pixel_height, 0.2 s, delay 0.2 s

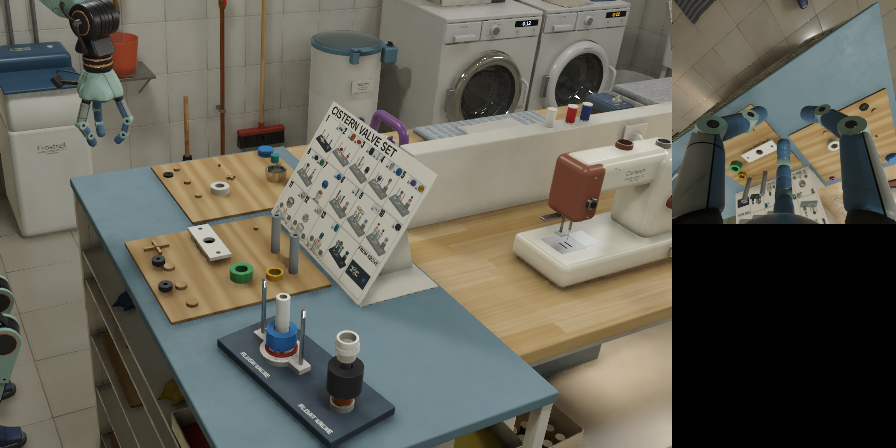R -455 694 1600, 0 100 0, 56 0 83, 44, tips 0 -30 147, 26 15 147, -26 15 147. Base. Camera 902, 3 48 88, 100 -6 0

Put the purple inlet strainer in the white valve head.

R103135209500500500499t500500500i500500500m500500501 B499525500
